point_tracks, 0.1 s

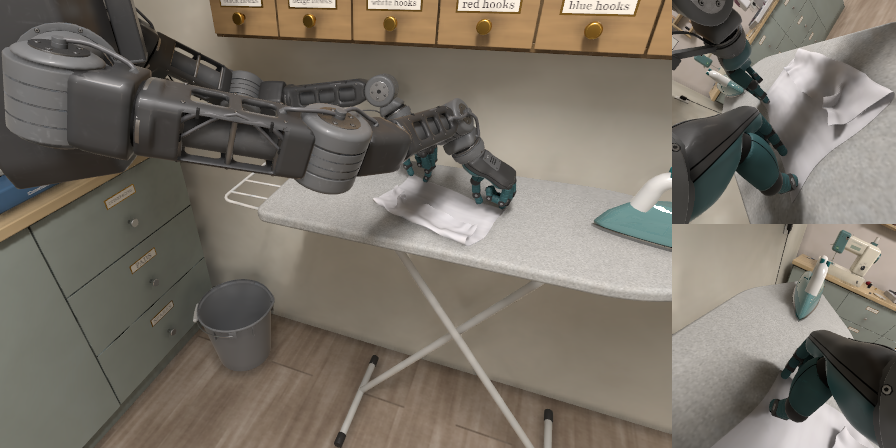R 342 -50 961, 11 69 71, 90 23 -36, 20, tips 15 22 124, 15 71 125, 6 44 74, -10 40 66. L 204 -123 1081, 18 72 67, -68 -40 61, 17, tips 15 -24 125, 15 -69 126, 6 -43 75, -10 -40 66. Base. Camera 1407, -4 -83 -56
0: (498.9, 156.8, 0.876)
1: (480.9, 198.6, 0.968)
2: (499.6, 202.4, 0.954)
3: (0.015, 0.022, 0.124)
4: (0.015, 0.071, 0.125)
5: (0.006, 0.044, 0.074)
6: (-0.010, 0.040, 0.066)
10: (414.3, 131.7, 1.000)
11: (411.3, 170.9, 1.092)
12: (423.3, 175.8, 1.069)
13: (0.015, -0.024, 0.125)
14: (0.015, -0.069, 0.126)
15: (0.006, -0.043, 0.075)
16: (-0.010, -0.040, 0.066)
base: (0.000, 0.000, 0.000)

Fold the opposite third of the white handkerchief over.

0: (498.2, 158.6, 0.878)
1: (480.4, 200.1, 0.971)
2: (499.0, 203.9, 0.956)
3: (0.014, 0.022, 0.124)
6: (-0.010, 0.040, 0.065)
10: (414.1, 133.4, 1.003)
11: (411.1, 172.3, 1.095)
12: (423.1, 177.3, 1.072)
13: (0.014, -0.024, 0.124)
14: (0.015, -0.070, 0.125)
16: (-0.010, -0.040, 0.067)
